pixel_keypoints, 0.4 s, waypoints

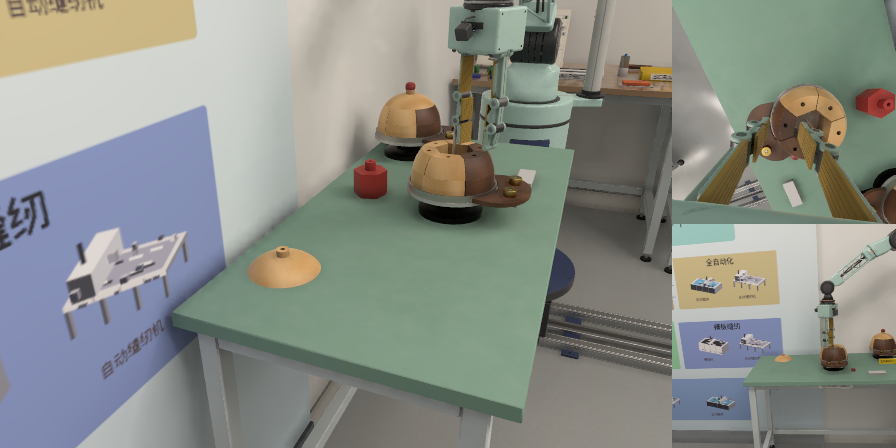R 284 -181 1117, 2 91 42, -59 -33 74, 54. Base. Camera 512, -2 -90 -43

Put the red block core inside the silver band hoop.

R624223500632319505608312496 B500500500
